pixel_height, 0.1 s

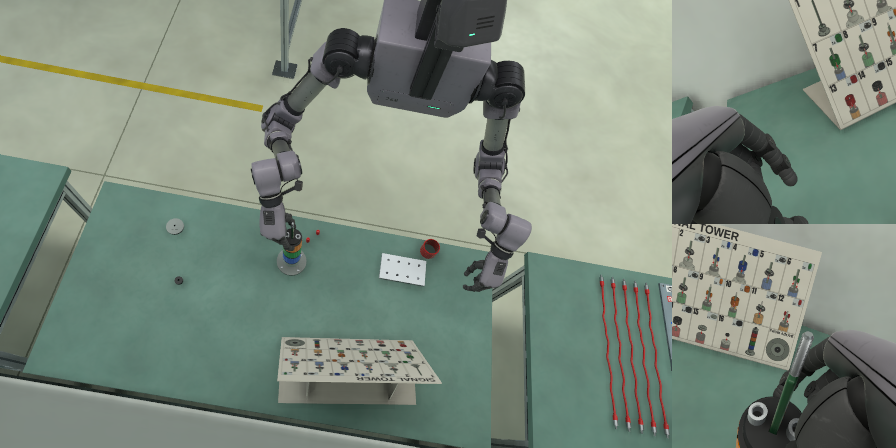R -10 1231 500, 38 93 -2, -14 4 -99, 36, tips 15 9 124, 23 75 125, 5 45 63, -12 43 56, -28 40 51. L 541 1293 407, -30 95 5, 6 -4 100, 14, tips 15 -26 125, 22 -67 126, 5 -43 74, -11 -40 66, -27 -37 59. Base. Camera 1452, 9 91 41, 99 -10 0

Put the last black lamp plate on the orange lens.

R290237222500500500501t500499500i500501500m500500500r500500500l500500500 L467279160500500500501t500500500i500500500m500500500r500500500l500500500
